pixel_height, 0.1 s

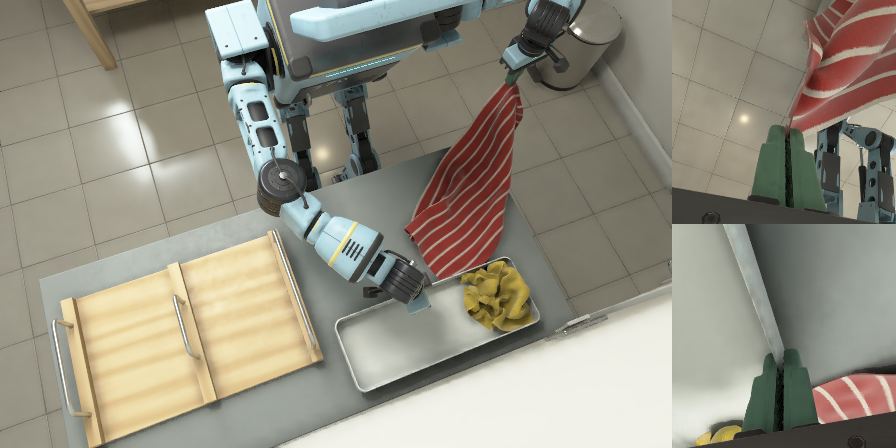R 237 1174 274, 32 94 13, -36 0 93, 3. L 486 1053 793, 0 100 0, -86 0 -50, 2. Base. Camera 1205, 4 94 35, 100 -4 0

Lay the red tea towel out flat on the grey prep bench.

R416292030500500500497 L511078152500500500498 B500500500
